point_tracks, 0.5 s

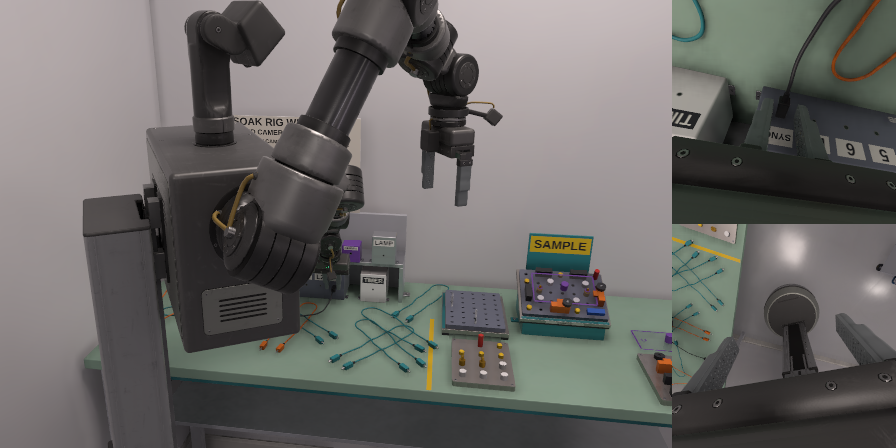R 197 -62 1152, 0 94 33, 35 31 -88, 110. L -9 187 1935, 7 73 68, -99 -5 16, 25. Base. Camera 883, 0 -94 -33
0: (446.5, 123.9, 1.113)
1: (425.6, 180.4, 1.210)
2: (461.6, 199.0, 1.095)
10: (329.0, 256.8, 1.853)
11: (324.7, 283.3, 1.938)
12: (339.1, 284.2, 1.931)
base: (0.000, 0.000, 0.000)

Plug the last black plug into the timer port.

0: (446.8, 124.0, 1.111)
1: (425.9, 180.4, 1.208)
2: (461.9, 199.3, 1.093)
10: (311.0, 245.0, 1.819)
11: (305.3, 277.8, 1.887)
12: (321.6, 279.0, 1.878)
